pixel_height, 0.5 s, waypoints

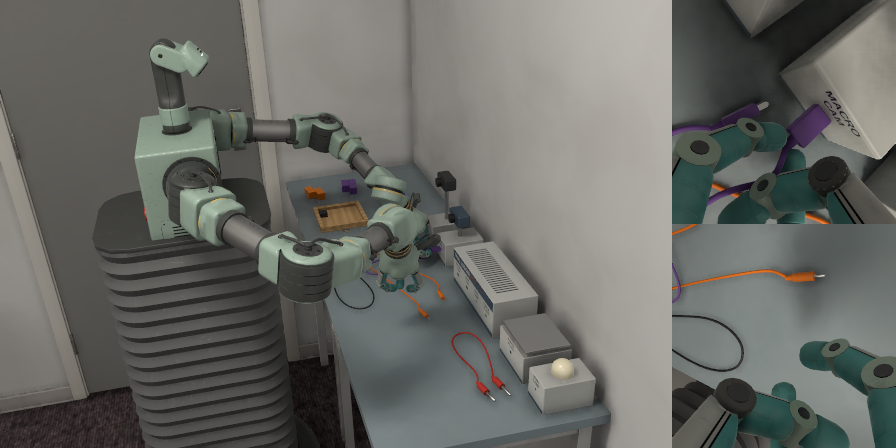R 87 896 1418, 7 88 47, -13 47 -87, 30, tips 0 28 102, 18 10 147, -18 10 147. L 179 989 1728, 42 88 20, 89 -44 6, 17, tips 0 -28 101, 10 -1 143, -11 1 142. Base. Camera 1033, -3 46 89, 100 7 0

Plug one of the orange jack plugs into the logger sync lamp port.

R401282137500500500499t500500500i500500500m500500500 L426249044500500500515t500499502i509491503m492490504 B500500500
